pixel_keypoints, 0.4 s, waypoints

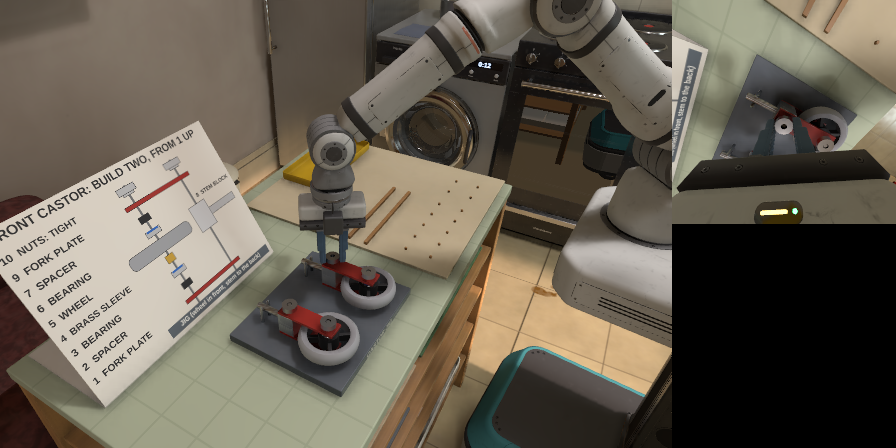R -6 55 886, 1 81 59, 100 -5 5, 25. Camera 1453, -1 -81 -59

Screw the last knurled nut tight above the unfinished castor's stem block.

R495461501489537514502550487
